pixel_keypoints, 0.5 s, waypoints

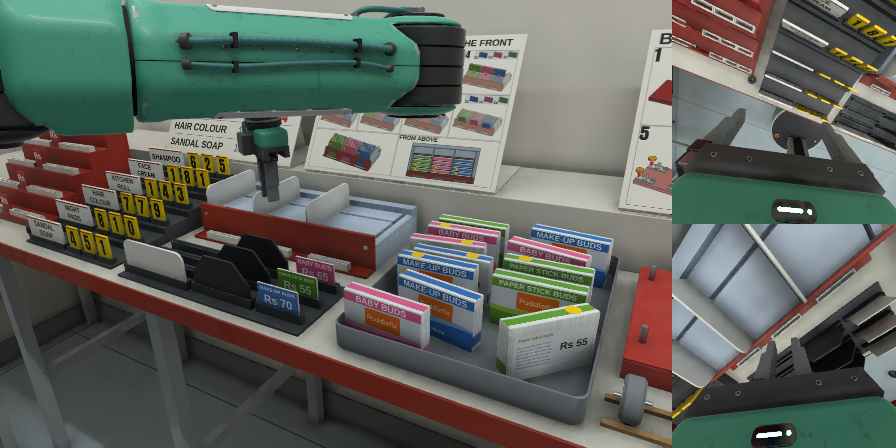R -120 -58 911, 5 92 38, 46 32 -83, 22. L -577 -232 980, 5 93 37, 94 8 -32, 110. Base. Camera 1226, -5 -93 -38

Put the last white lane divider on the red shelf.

R351370440367467446357479440 L188224500 B500500500
